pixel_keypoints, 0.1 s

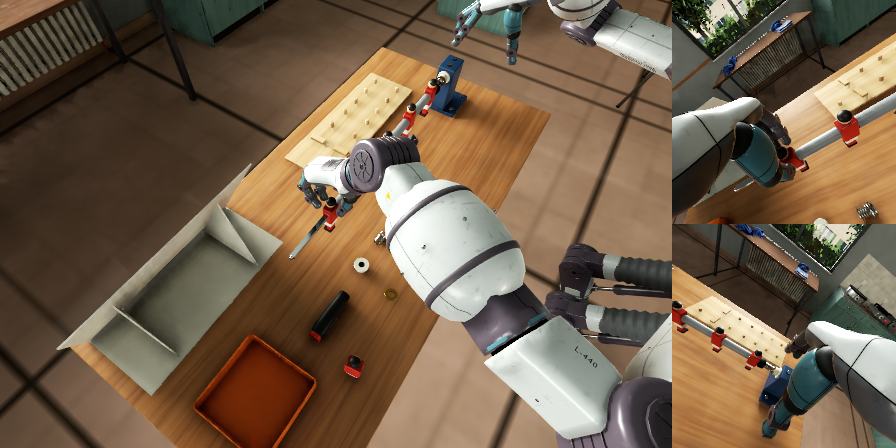R 366 -434 938, -1 54 84, -82 -48 30, 119, tips 21 -14 152, 30 130 154, 6 130 155. L -12 -44 814, -1 54 84, 83 48 -29, 33, tips 22 -31 153, 34 -84 155, 9 -84 154. Camera 1619, 1 -54 -84

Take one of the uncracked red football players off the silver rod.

R665161500 L493422519503482518484468516t500501500i500500500m500500500
